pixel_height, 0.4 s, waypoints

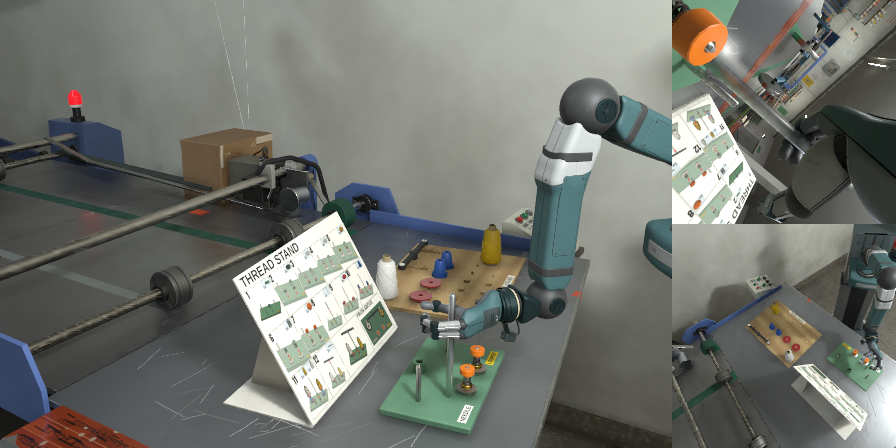R 147 580 1175, -94 0 34, -34 -1 -94, 38, tips 10 11 124, 21 61 112, 5 66 110. Base. Camera 757, -1 32 95, 100 2 0

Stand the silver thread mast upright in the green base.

R426317175498500501501t500504500i500505505m500505507
